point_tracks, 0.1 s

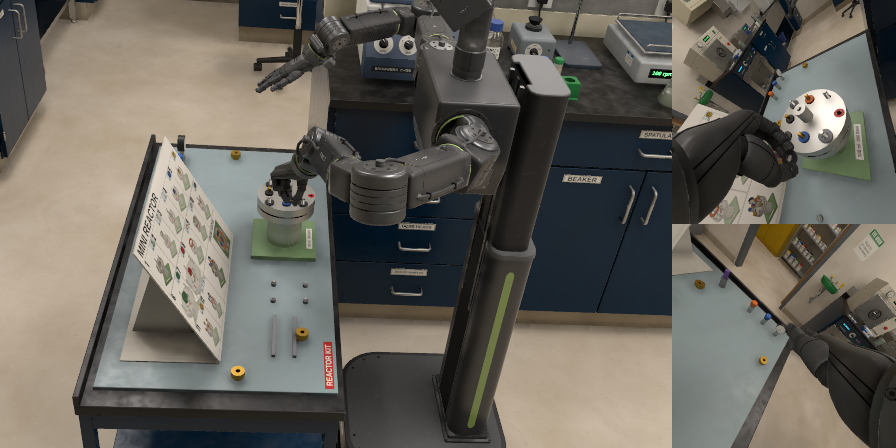R -119 -332 2093, -8 81 58, -100 -4 -9, 23, tips 46 87 62, 23 120 82, 4 126 89, -15 122 82, -33 103 72. L -97 -56 1733, -9 82 57, 68 47 -56, 14, tips 12 -26 104, 20 -52 105, 6 -51 105, -9 -36 47, -18 -35 43. Base. Camera 1146, 8 -82 -57
0: (292.1, 53.6, 2.024)
1: (297.9, 96.8, 2.095)
2: (281.4, 95.9, 2.091)
3: (0.046, 0.087, 0.062)
4: (0.023, 0.120, 0.082)
5: (0.004, 0.126, 0.089)
6: (-0.015, 0.122, 0.082)
7: (-0.033, 0.103, 0.072)
10: (293.3, 149.1, 1.665)
11: (295.1, 200.7, 1.724)
12: (285.1, 193.8, 1.743)
13: (0.012, -0.026, 0.104)
14: (0.020, -0.052, 0.105)
15: (0.006, -0.051, 0.105)
16: (-0.009, -0.036, 0.047)
17: (-0.018, -0.035, 0.043)
base: (0.000, 0.000, 0.000)

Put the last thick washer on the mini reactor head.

0: (292.0, 53.5, 2.024)
1: (297.9, 96.8, 2.095)
2: (281.4, 95.9, 2.091)
5: (0.004, 0.129, 0.085)
7: (-0.034, 0.102, 0.072)
10: (300.3, 128.1, 1.703)
11: (299.4, 178.0, 1.765)
12: (294.7, 173.6, 1.779)
13: (0.013, -0.045, 0.097)
14: (0.018, -0.044, 0.102)
15: (0.005, -0.042, 0.100)
17: (-0.018, -0.034, 0.043)
